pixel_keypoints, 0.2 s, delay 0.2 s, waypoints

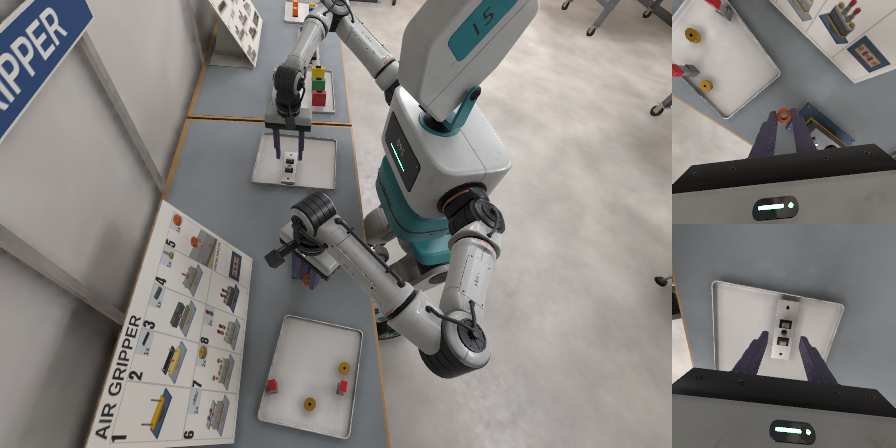R -149 -222 1032, -11 55 83, -99 -6 -9, 58. L -65 128 752, -11 56 82, -76 -58 30, 26. Base. Camera 1676, 10 -55 -83

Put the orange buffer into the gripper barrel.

R452350500465397500441394499 L477468549470509538477516548 B500500500
